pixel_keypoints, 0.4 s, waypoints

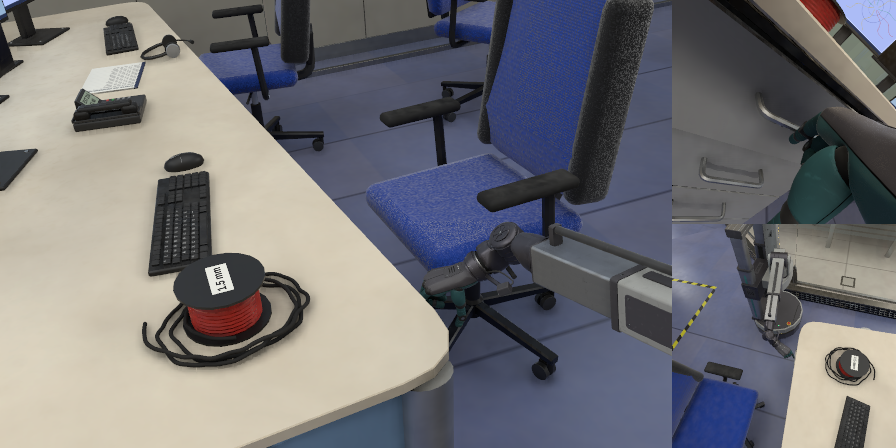R 204 197 1451, -18 84 51, -98 -15 -9, 65, tips 15 -10 122, 15 104 118, 6 36 87, -8 31 79, -18 32 70. Camera 1555, -9 -85 -52

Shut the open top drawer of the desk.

R605572497611645498570636497t500500500i501504498m500500501r500500500l500500500
